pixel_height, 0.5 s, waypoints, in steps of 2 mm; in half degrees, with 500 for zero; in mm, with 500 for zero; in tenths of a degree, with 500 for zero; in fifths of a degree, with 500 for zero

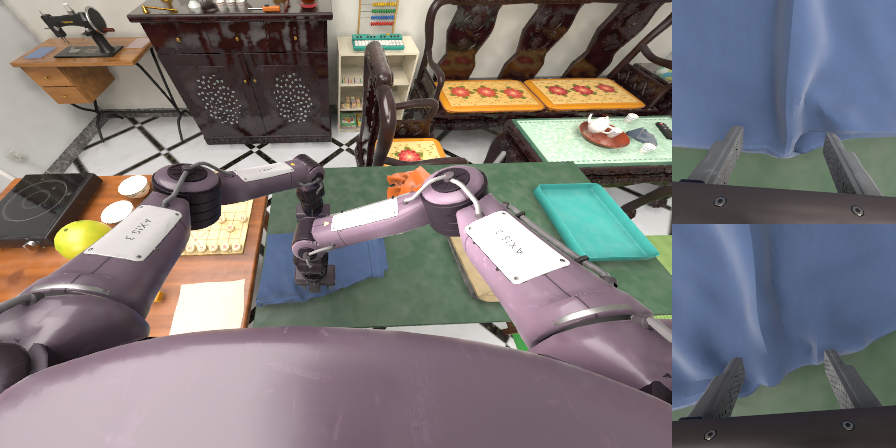R -57 711 216, 0 100 0, 100 0 0, 72. L -74 708 428, 0 100 0, -100 0 0, 72. Base. Head 2 58. Camera 1517, 0 85 53, 100 0 0

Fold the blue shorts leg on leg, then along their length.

R345278404500502500483 L315227404 B500500500 E500500
